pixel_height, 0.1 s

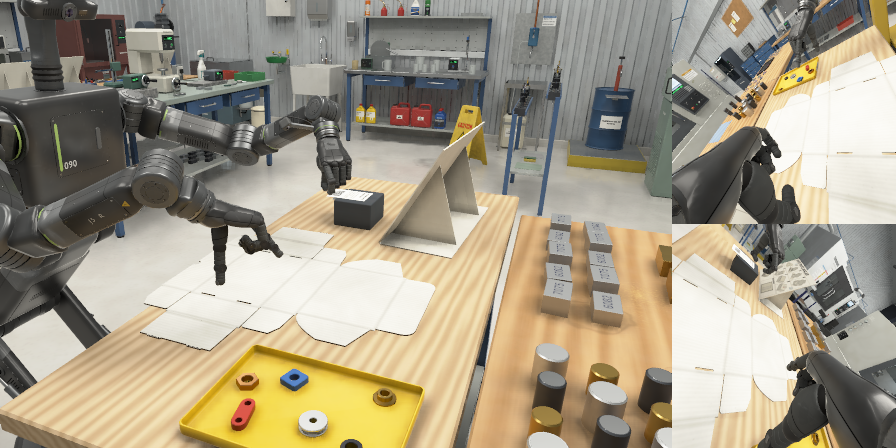R -147 400 835, 25 97 -6, 78 -16 60, 72, tips 15 -12 123, 15 106 124, 6 43 74, -10 40 66, -21 39 60. L -16 396 1226, 3 99 -11, -23 12 97, 25, tips 16 -19 106, 17 -75 107, 6 -44 74, -10 -40 66, -21 -39 60. Base. Camera 538, 0 36 93, 100 -1 0

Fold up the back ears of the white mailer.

R239264138511503512499t500500500i500500500m500500500r500500500l501500500 L327194141500500500499t501500499i500500500m500500501r500499500l500500500 B500500500
